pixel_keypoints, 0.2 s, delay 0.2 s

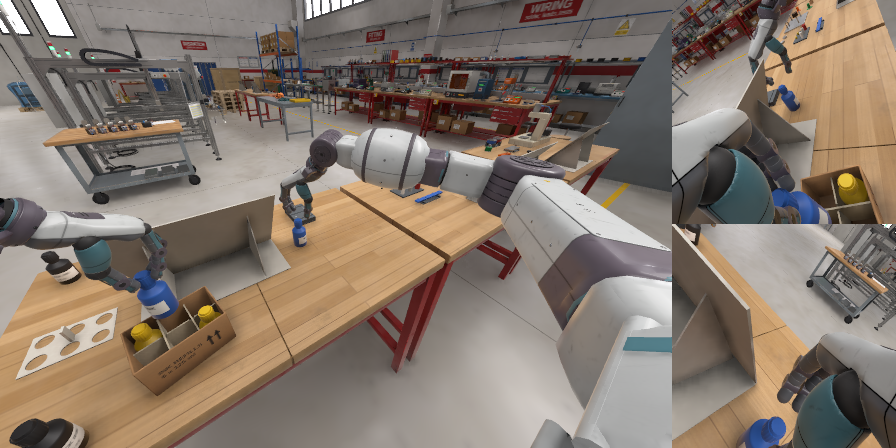R -130 -46 772, 0 83 56, -85 -29 44, 50, tips 21 23 153, 30 93 155, 6 93 155. L -375 101 434, 0 82 57, -41 52 -75, 19, tips 22 -38 153, 30 -75 154, 6 -80 154. Base. Head -34 34. Camera 1412, 0 -82 -57

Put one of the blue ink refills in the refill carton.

R455433523468486520451477525t500497500i500502500m500502500 L279505521306586532320573505t501486496i499509497m500506498 B500500500
